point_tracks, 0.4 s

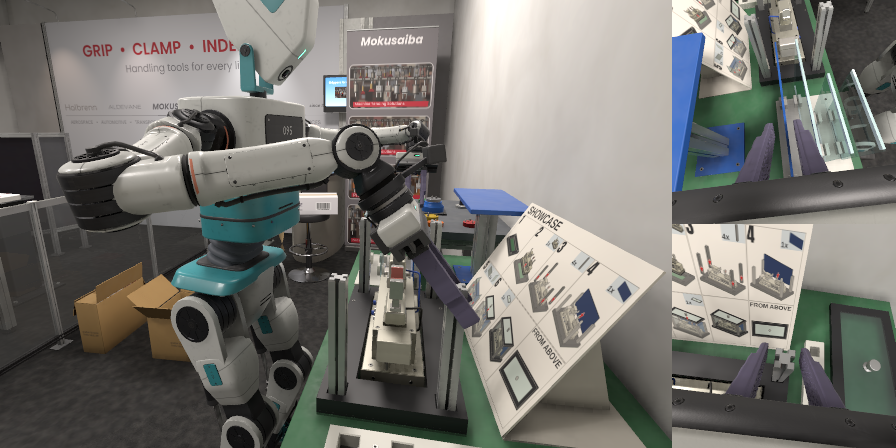R 175 113 495, 59 80 9, -19 25 -95, 48. L 238 -65 1088, -12 92 -38, -98 -5 18, 30. Base. Camera 1223, 0 -97 -25
0: (412.4, 235.5, 0.484)
1: (459.0, 294.3, 0.527)
2: (466.1, 317.3, 0.463)
10: (415.2, 167.3, 1.134)
11: (405.4, 201.0, 1.093)
12: (422.2, 201.7, 1.084)
base: (0.000, 0.000, 0.000)

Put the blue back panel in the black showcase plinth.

0: (409.5, 226.8, 0.483)
1: (456.6, 286.5, 0.526)
2: (463.4, 308.5, 0.461)
10: (414.9, 170.6, 1.129)
11: (405.1, 204.5, 1.088)
12: (421.9, 205.3, 1.079)
